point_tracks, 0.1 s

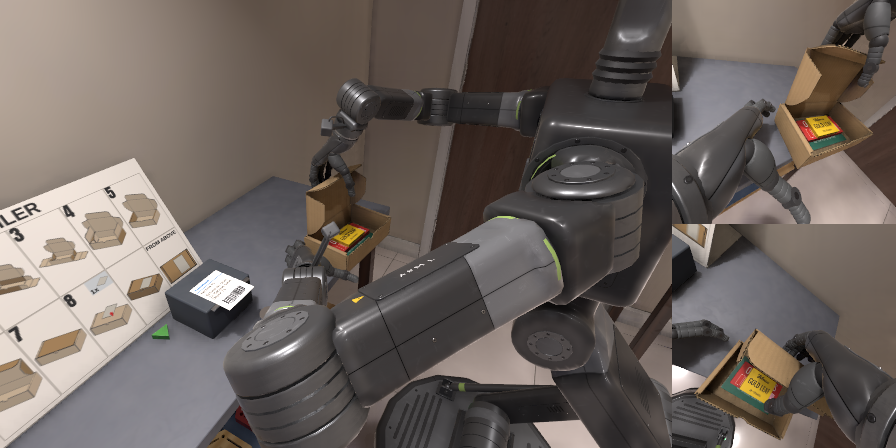R -4 -79 872, 22 89 40, -81 -6 58, 82, tips 15 -2 124, 21 95 125, 4 95 125, -12 96 122, -28 96 106. L -15 86 815, 55 17 82, 73 38 -57, 96, tips 15 36 106, 21 -129 107, 4 -130 109, -13 -131 104, -30 -123 85. Base. Camera 1364, 1 -84 -55
0: (321.7, 141.6, 0.824)
1: (350.9, 190.5, 0.842)
2: (316.8, 190.1, 0.902)
3: (0.015, -0.002, 0.124)
4: (0.021, 0.095, 0.125)
5: (0.004, 0.095, 0.125)
6: (-0.012, 0.096, 0.122)
7: (-0.028, 0.096, 0.106)
10: (294.6, 256.0, 0.716)
11: (347.9, 273.0, 0.782)
12: (310.7, 250.5, 0.848)
13: (0.015, 0.036, 0.106)
14: (0.021, -0.129, 0.107)
15: (0.004, -0.130, 0.109)
16: (-0.013, -0.131, 0.104)
17: (-0.030, -0.123, 0.085)
base: (0.000, 0.000, 0.000)

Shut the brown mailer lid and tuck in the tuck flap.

0: (321.7, 141.6, 0.824)
1: (350.8, 190.5, 0.842)
2: (316.8, 190.1, 0.902)
5: (0.004, 0.096, 0.125)
10: (306.9, 262.1, 0.699)
11: (359.7, 279.2, 0.766)
12: (320.2, 256.3, 0.831)
16: (-0.012, -0.131, 0.104)
17: (-0.031, -0.125, 0.084)
